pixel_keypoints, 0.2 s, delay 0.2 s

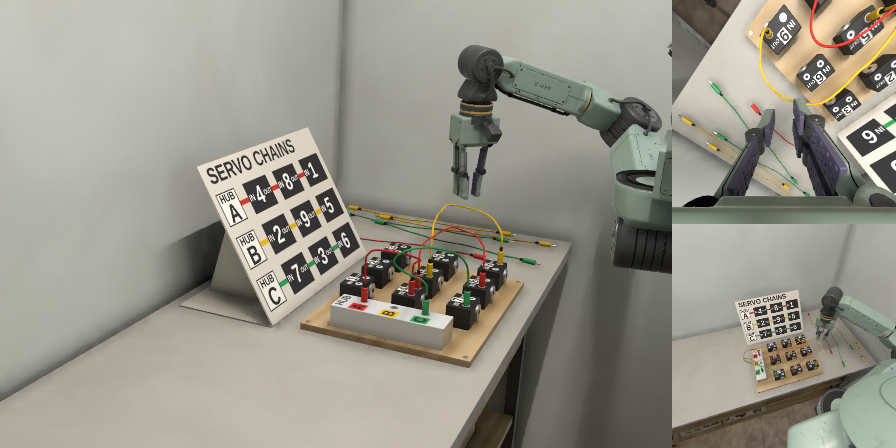R 266 -73 1655, -4 95 32, -94 7 -34, 22. Base. Camera 604, 3 -95 -30

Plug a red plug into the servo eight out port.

R643365532646447533631451528 B500500500
